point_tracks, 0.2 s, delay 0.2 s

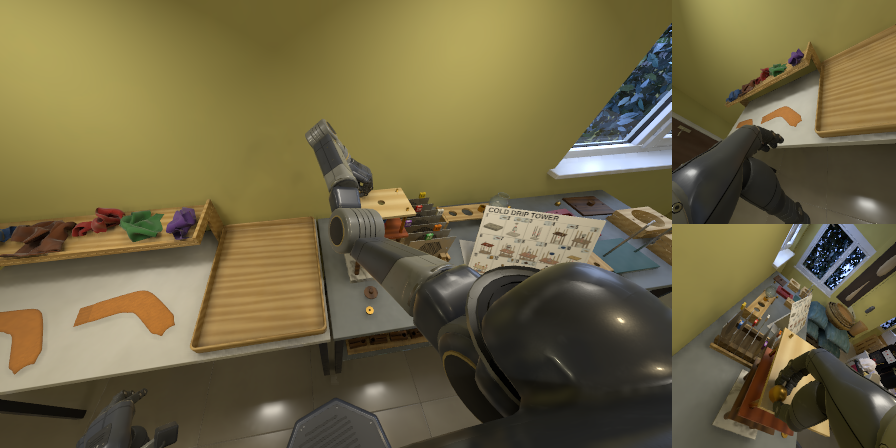R 74 -108 768, 0 69 72, 100 -3 2, 15, tips 13 31 124, 24 63 126, 6 59 124, -10 43 56, -22 42 51. L -383 402 455, -9 62 78, 67 62 -42, 96, tips 15 12 123, 21 -106 124, 4 -106 125, -13 -107 122, -28 -104 102. Base. Head -26 46. Camera 861, 0 -70 -72
0: (359.1, 160.3, 0.682)
1: (351.4, 191.6, 0.768)
2: (361.4, 191.4, 0.769)
3: (0.013, 0.031, 0.124)
4: (0.024, 0.063, 0.126)
5: (0.006, 0.059, 0.124)
6: (-0.010, 0.043, 0.056)
7: (-0.022, 0.042, 0.051)
10: (104.3, 425.8, 0.362)
11: (156.1, 450.5, 0.431)
12: (138.0, 394.1, 0.480)
13: (0.015, 0.012, 0.123)
14: (0.021, -0.106, 0.124)
15: (0.004, -0.106, 0.125)
16: (-0.013, -0.107, 0.122)
17: (-0.028, -0.104, 0.102)
base: (0.000, 0.000, 0.000)
head: (-0.450, 0.798)

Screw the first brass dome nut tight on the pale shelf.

0: (358.8, 160.3, 0.683)
1: (353.3, 191.8, 0.769)
2: (359.2, 191.6, 0.769)
3: (0.020, 0.047, 0.119)
4: (0.022, 0.052, 0.122)
5: (0.006, 0.055, 0.123)
10: (104.7, 425.3, 0.362)
11: (156.3, 450.2, 0.431)
12: (138.2, 393.9, 0.480)
